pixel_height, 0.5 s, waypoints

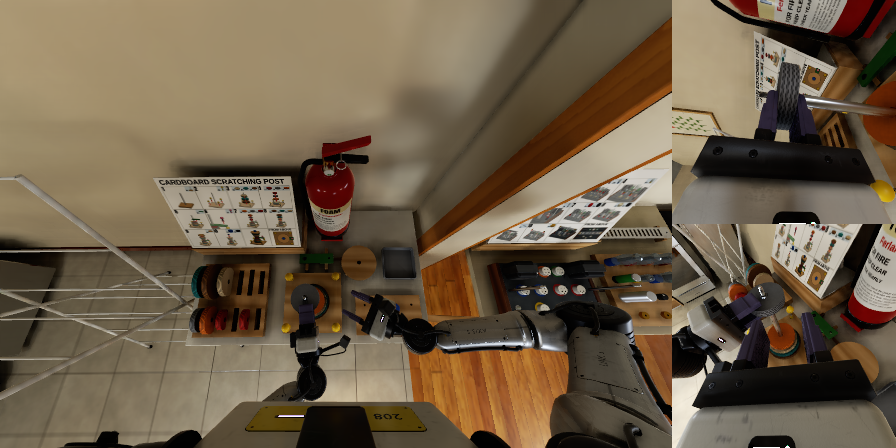R 43 630 17, -86 28 43, 44 0 90, 42. L -84 686 5, -12 1 99, 0 100 -1, 18. Base. Head 0 69. Camera 912, 0 93 36, 100 0 0

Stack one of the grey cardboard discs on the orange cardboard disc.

L311308096500500500495 B500500500
